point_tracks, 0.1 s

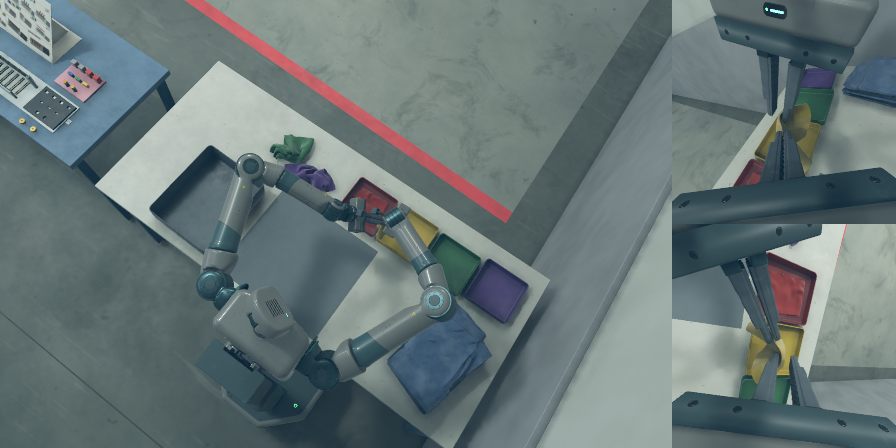R 248 -10 2049, 15 2 99, 52 -85 -6, 20. L 194 -9 2064, 79 17 58, -7 98 -19, 3. Base. Camera 2976, 5 -34 -94
0: (396.1, 219.6, 1.930)
1: (394.6, 224.8, 2.050)
2: (399.8, 216.2, 2.047)
10: (360.3, 215.4, 1.994)
11: (383.1, 223.5, 2.062)
12: (383.4, 218.0, 2.066)
base: (0.000, 0.000, 0.000)

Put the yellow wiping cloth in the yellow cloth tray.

0: (397.8, 220.1, 1.922)
1: (395.9, 225.8, 2.042)
2: (401.7, 216.2, 2.039)
10: (360.9, 214.8, 1.991)
11: (383.2, 222.8, 2.061)
12: (383.5, 217.8, 2.065)
